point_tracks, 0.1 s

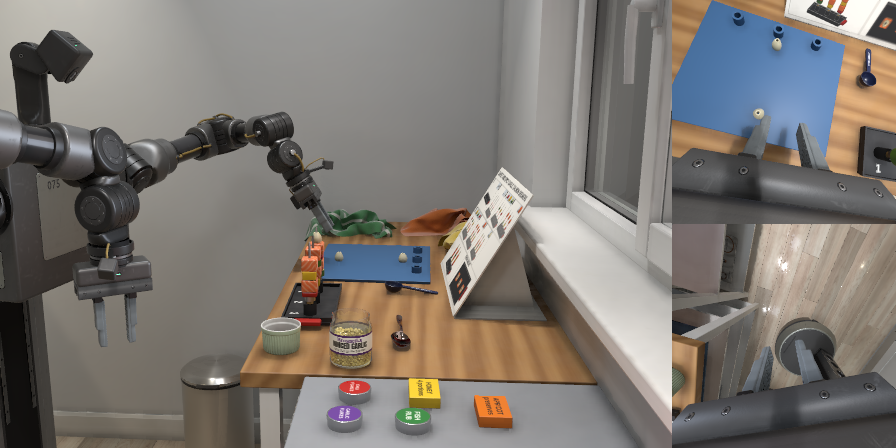R -346 177 1125, 0 98 21, -89 10 -44, 32. L -21 3 1853, 53 84 14, -7 21 -98, 37. Base. Camera 511, 0 -98 -21
0: (110.8, 261.3, 1.099)
1: (132.9, 331.9, 1.136)
2: (99.0, 337.5, 1.113)
10: (302.2, 185.2, 1.837)
11: (326.1, 226.4, 1.826)
12: (327.8, 221.8, 1.881)
base: (0.000, 0.000, 0.000)

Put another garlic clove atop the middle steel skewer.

0: (110.7, 261.4, 1.099)
1: (132.8, 332.0, 1.136)
2: (98.8, 337.5, 1.113)
10: (305.6, 192.8, 1.880)
11: (329.0, 233.0, 1.869)
12: (330.5, 228.3, 1.925)
